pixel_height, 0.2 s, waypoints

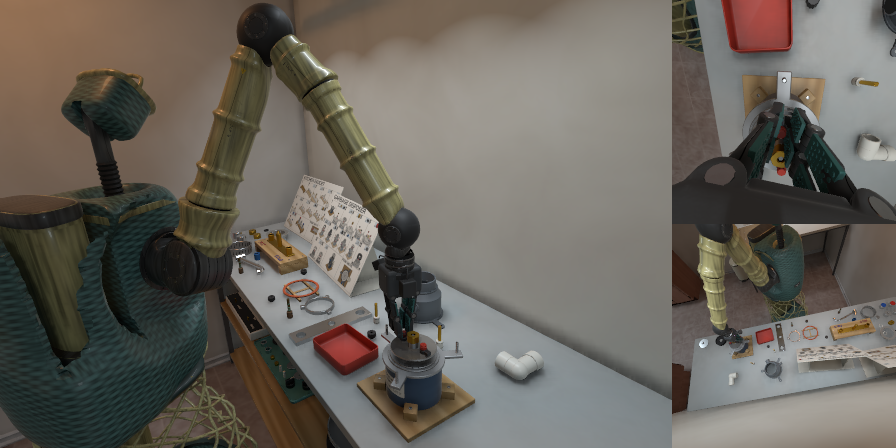R 112 503 755, 0 100 0, 96 0 27, 13. Base. Camera 667, -2 32 95, 100 7 0

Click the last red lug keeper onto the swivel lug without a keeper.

R400323165500500500487 B500500500
